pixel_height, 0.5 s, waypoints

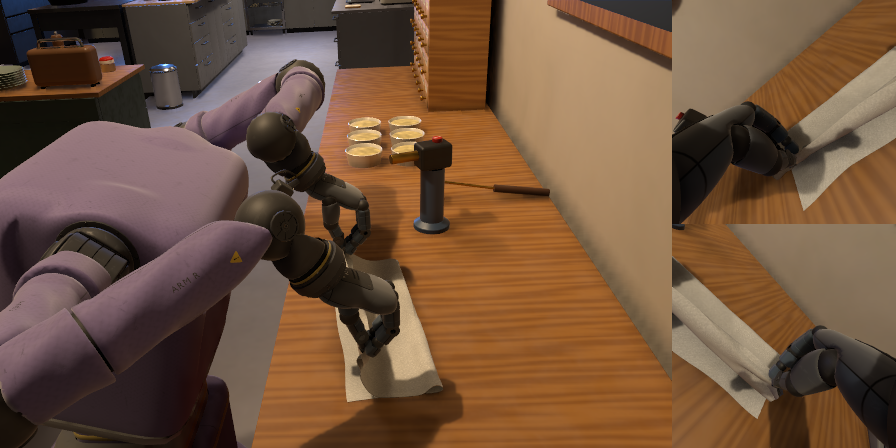R 15 437 555, 1 100 0, 99 -1 13, 0, tips 18 36 106, 26 41 107, 7 41 107. L -7 434 793, 1 100 -1, -99 1 -12, 0, tips 16 -33 106, 26 -42 107, 7 -42 107. Camera 509, -3 45 89, 100 6 0

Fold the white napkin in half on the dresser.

R350370030500499500500t503530484i500480486m500488493 L333267033500500500500t505468483i500519487m500511494
